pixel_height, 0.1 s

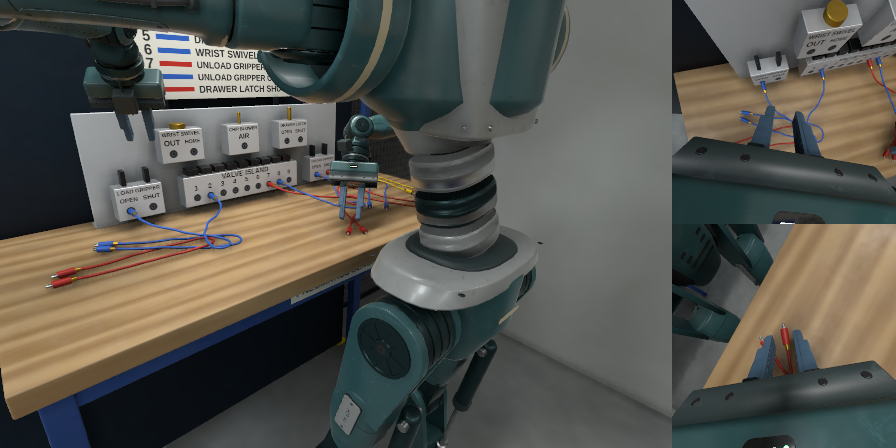R 41 303 807, -8 82 -57, -99 1 14, 26. L -362 118 716, -16 84 52, 96 1 29, 26. Base. Camera 345, 1 38 93, 100 -3 0

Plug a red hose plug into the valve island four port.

R349221026500500500500 L139132227 B500500500
